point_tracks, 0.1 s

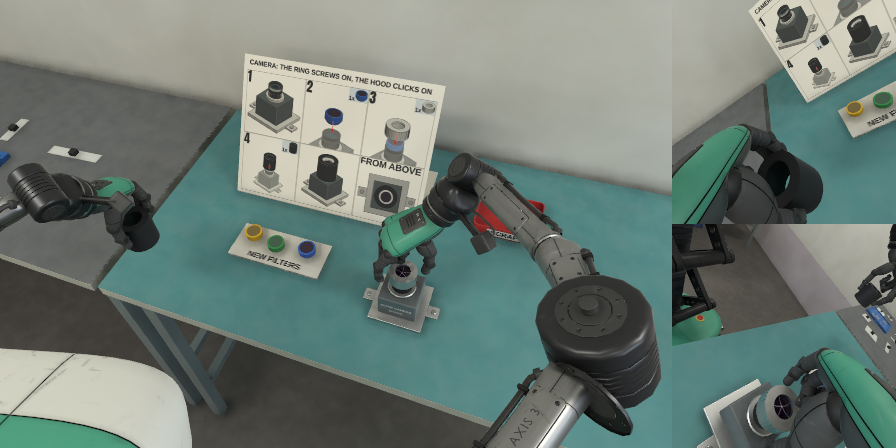R 115 84 878, 6 64 77, -98 17 -6, 43, tips 15 7 124, 15 86 125, 7 43 73, -9 40 63, -22 39 56. L -351 6 892, 6 64 76, -18 76 -62, 49, tips 15 -13 124, 24 -78 125, 6 -77 126, -10 -43 56, -22 -42 51. Camera 1636, -6 -64 -77
0: (404.6, 227.5, 0.786)
1: (419.5, 268.6, 0.880)
2: (383.7, 274.8, 0.876)
3: (0.015, 0.007, 0.124)
4: (0.015, 0.086, 0.125)
5: (0.007, 0.043, 0.073)
6: (-0.009, 0.040, 0.063)
7: (-0.022, 0.039, 0.056)
10: (106.7, 177.5, 0.800)
11: (125.9, 241.7, 0.870)
12: (142.8, 211.4, 0.914)
13: (0.015, -0.013, 0.124)
14: (0.024, -0.078, 0.125)
15: (0.006, -0.077, 0.126)
16: (-0.010, -0.043, 0.056)
17: (-0.022, -0.042, 0.051)

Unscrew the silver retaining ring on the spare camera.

0: (404.7, 226.7, 0.785)
1: (420.0, 268.9, 0.878)
2: (383.4, 273.1, 0.877)
3: (0.015, 0.006, 0.124)
4: (0.015, 0.087, 0.125)
5: (0.007, 0.044, 0.074)
7: (-0.021, 0.039, 0.059)
10: (106.6, 177.4, 0.800)
11: (127.7, 238.2, 0.875)
12: (140.9, 214.4, 0.909)
13: (0.019, -0.055, 0.112)
14: (0.021, -0.056, 0.120)
15: (0.007, -0.057, 0.119)
